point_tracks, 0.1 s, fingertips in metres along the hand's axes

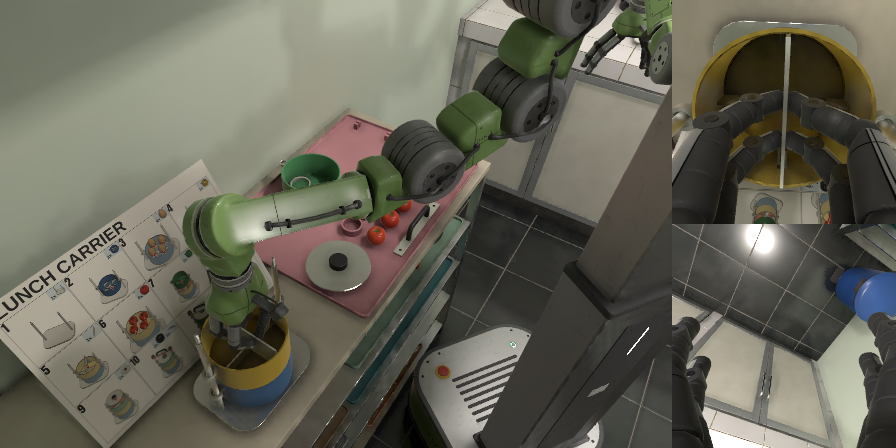R 716 -401 1302, 0 70 72, -100 -5 4, 126, tips 18 -74 147, 18 74 147, -18 74 147, -18 -74 147. L -147 177 832, 0 69 72, -55 60 -58, 0, tips 18 7 146, 18 -6 147, -18 -6 146, -18 7 146. Base. Camera 859, 0 -69 -72
0: (635.7, 20.0, 1.216)
1: (644.8, 67.0, 1.299)
2: (586.5, 65.1, 1.305)
3 thumb: (0.018, -0.074, 0.147)
4 index: (0.018, 0.074, 0.147)
5 middle: (-0.018, 0.074, 0.147)
6 ring: (-0.018, -0.074, 0.147)
10: (234.7, 287.7, 0.745)
11: (240.8, 336.3, 0.826)
12: (248.9, 327.4, 0.837)
13 thumb: (0.018, 0.007, 0.146)
14 index: (0.018, -0.006, 0.147)
15 middle: (-0.018, -0.006, 0.146)
16 ring: (-0.018, 0.007, 0.146)
base: (0.000, 0.000, 0.000)

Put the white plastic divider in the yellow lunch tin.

0: (635.7, 19.9, 1.216)
1: (644.8, 67.1, 1.299)
2: (586.5, 65.1, 1.305)
10: (235.6, 290.7, 0.751)
11: (241.6, 338.7, 0.832)
12: (249.5, 329.8, 0.843)
13 thumb: (0.018, -0.007, 0.138)
14 index: (0.019, 0.017, 0.135)
15 middle: (-0.018, 0.018, 0.132)
16 ring: (-0.018, -0.016, 0.133)
